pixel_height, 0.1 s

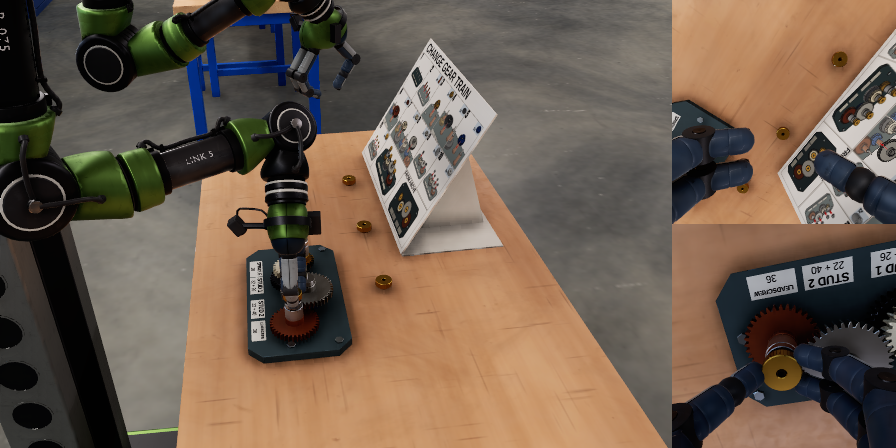R -77 614 787, 0 100 -1, -3 1 100, 19, tips 0 -21 145, 12 15 146, -12 13 146. L -28 447 1156, 0 100 0, 80 0 61, 38, tips 0 28 130, 12 -27 130, -12 -27 131. Base. Camera 698, -1 53 85, 100 2 0

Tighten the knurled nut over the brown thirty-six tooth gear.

R291289085500500500501t500499500i500501500m500501500 L324092251500500500499t500500500i500500500m500500500 B500500500
